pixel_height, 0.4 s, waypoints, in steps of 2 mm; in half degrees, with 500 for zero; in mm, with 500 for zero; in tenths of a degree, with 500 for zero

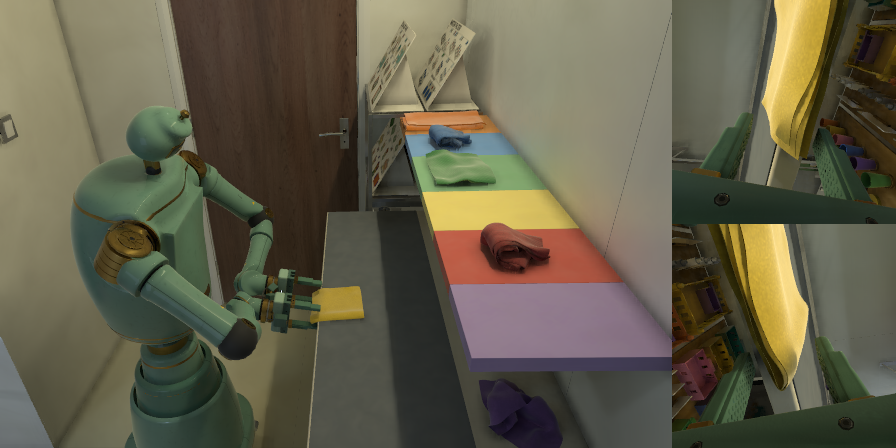R -90 915 1102, 98 17 -2, 17 -98 0, 55. L -90 916 1219, 98 17 -2, -17 98 0, 55. Base. Camera 1767, -2 49 87, 100 3 0

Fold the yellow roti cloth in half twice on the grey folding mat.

R315316426500500500491 L316291426500500500491
